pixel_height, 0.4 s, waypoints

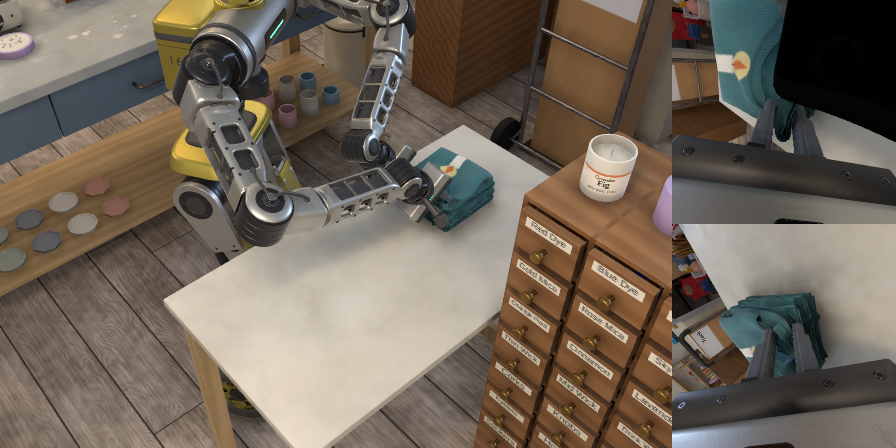R 193 1055 1149, 45 75 49, -61 66 -44, 21. L 136 1056 1226, 53 75 38, -61 66 -44, 21. Base. Camera 1139, -2 70 72, 100 2 0

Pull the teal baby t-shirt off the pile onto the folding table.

R434210089491500513500 L394180088490500513500
